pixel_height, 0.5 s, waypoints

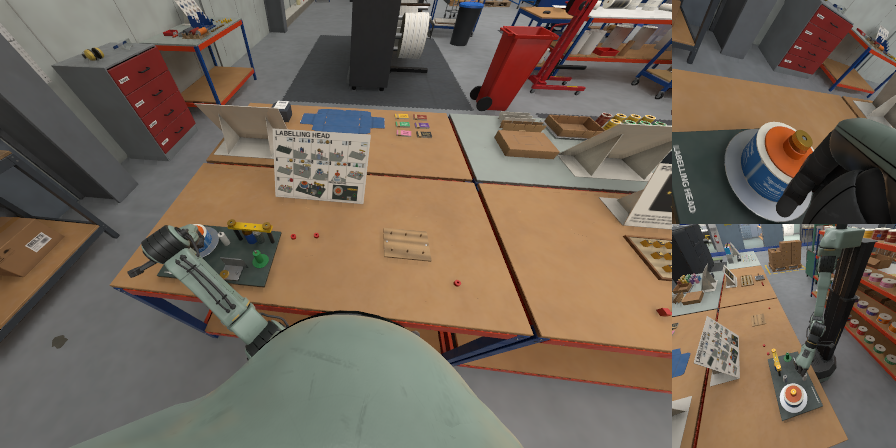R -468 654 377, -2 100 3, -53 -3 85, 17, tips 20 31 149, 20 82 151, 8 52 88, -13 48 80. Base. Head 7 52. Camera 769, 0 79 62, 100 0 0

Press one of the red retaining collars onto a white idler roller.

R218233177500500500499t500500500i500500500m500500501r500500500 B500500500
